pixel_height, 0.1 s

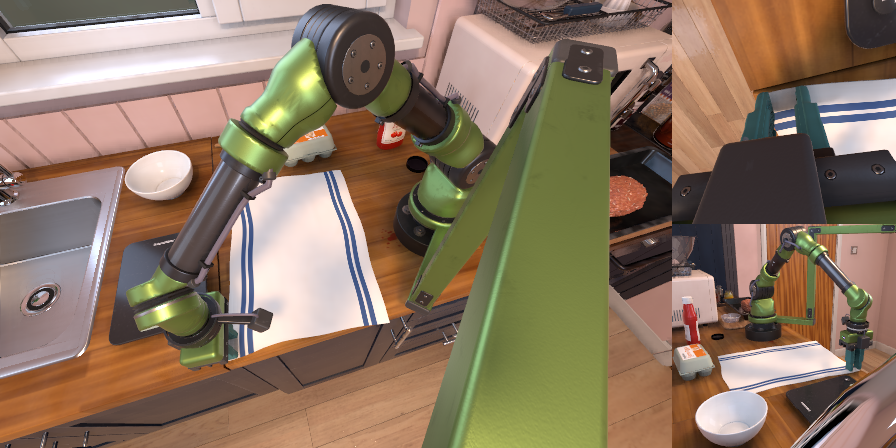R -188 518 113, 1 100 0, -22 0 98, 23. Camera 537, 0 81 58, 100 0 0

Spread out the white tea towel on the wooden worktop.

R228345013500500501500
